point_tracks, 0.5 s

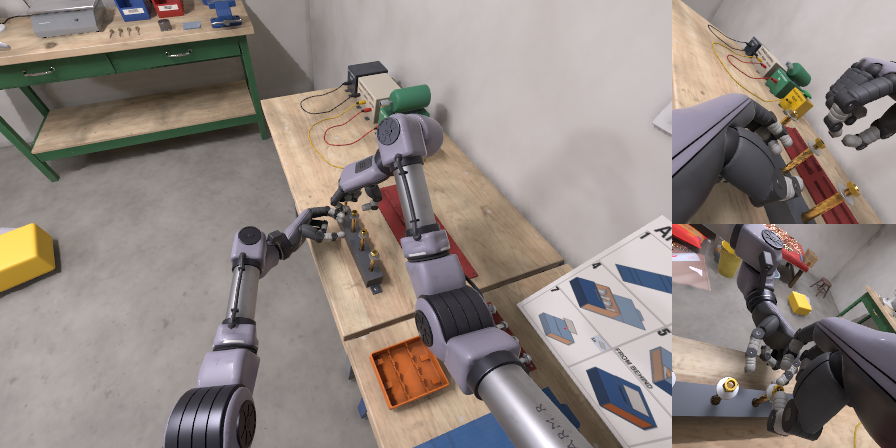R 45 -34 698, 0 62 78, -100 -7 6, 15, tips 16 26 108, 23 67 109, 5 44 74, -11 40 66, -27 38 59. L 9 5 737, 99 8 14, 2 78 -62, 37, tips 15 -21 124, 23 -73 125, 5 -72 125, -11 -40 66, -27 -38 59. Base. Head -16 52. Camera 1455, 0 -62 -79
0: (357.2, 169.3, 0.604)
1: (361.7, 209.0, 0.697)
2: (346.9, 208.0, 0.699)
3: (0.016, 0.026, 0.108)
4: (0.023, 0.067, 0.109)
5: (0.005, 0.044, 0.074)
6: (-0.011, 0.040, 0.066)
7: (-0.027, 0.038, 0.059)
10: (289.4, 220.9, 0.721)
11: (338.9, 234.2, 0.720)
12: (338.2, 216.0, 0.755)
13: (0.015, -0.021, 0.124)
14: (0.023, -0.073, 0.125)
15: (0.005, -0.072, 0.125)
16: (-0.011, -0.040, 0.066)
17: (-0.027, -0.038, 0.059)
base: (0.000, 0.000, 0.000)
head: (-0.273, 0.902)

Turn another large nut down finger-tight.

0: (356.2, 166.2, 0.604)
1: (360.6, 206.1, 0.698)
2: (346.0, 205.1, 0.700)
3: (0.016, 0.026, 0.109)
4: (0.023, 0.067, 0.110)
6: (-0.011, 0.040, 0.067)
10: (288.3, 217.8, 0.722)
11: (337.8, 231.0, 0.721)
12: (337.1, 213.1, 0.756)
14: (0.022, -0.073, 0.126)
15: (0.005, -0.073, 0.125)
base: (0.002, 0.000, 0.000)
